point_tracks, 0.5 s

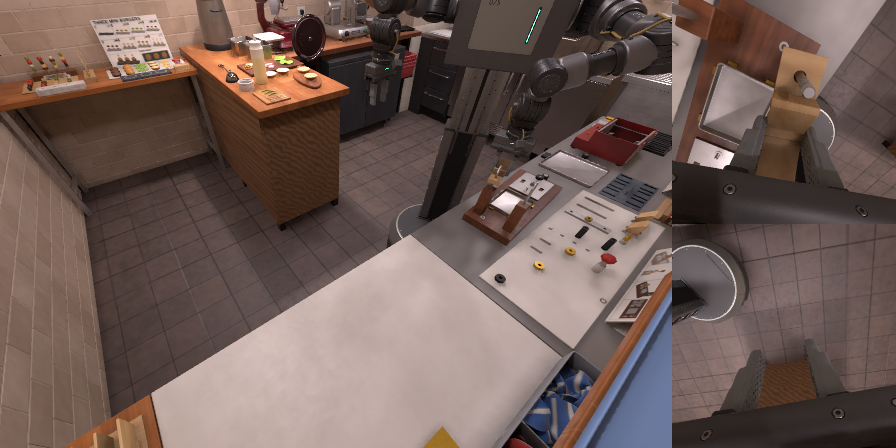R 151 -448 1008, 0 71 71, -76 46 -46, 42. L 550 -182 935, 0 71 71, -81 -42 42, 35. Base. Camera 1580, 0 -70 -71
0: (380.8, 61.3, 0.923)
1: (382.7, 96.3, 1.022)
2: (370.9, 100.7, 0.994)
10: (515.9, 135.3, 0.850)
11: (490.9, 165.9, 0.947)
12: (508.4, 171.5, 0.924)
base: (0.000, 0.000, 0.000)

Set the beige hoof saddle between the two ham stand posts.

0: (380.8, 61.3, 0.923)
1: (382.7, 96.3, 1.022)
2: (370.8, 100.7, 0.994)
10: (521.2, 124.1, 0.826)
11: (496.6, 157.1, 0.921)
12: (511.5, 161.6, 0.902)
